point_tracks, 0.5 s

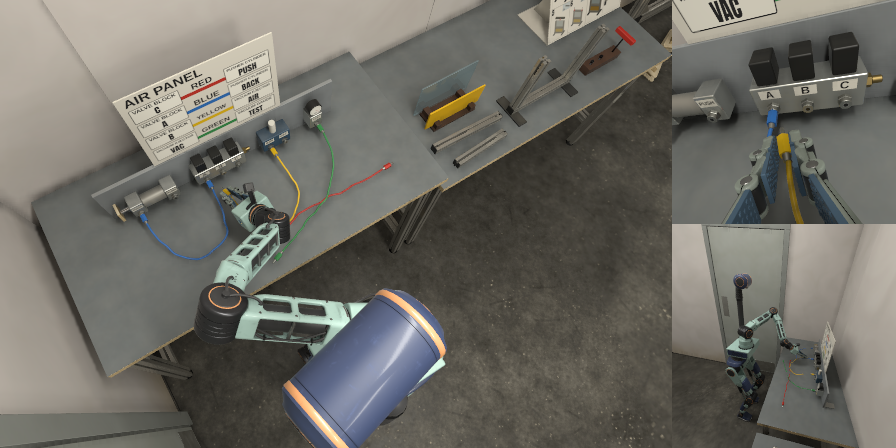R -322 -90 1402, -61 -36 71, 71 -64 29, 14. Base. Camera 1376, 4 -37 -93
0: (247.1, 206.4, 1.316)
1: (223.9, 196.8, 1.397)
2: (232.8, 189.7, 1.407)
base: (0.000, 0.000, 0.000)

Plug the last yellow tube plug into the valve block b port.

0: (243.2, 201.8, 1.350)
1: (227.7, 186.7, 1.438)
2: (233.4, 183.7, 1.443)
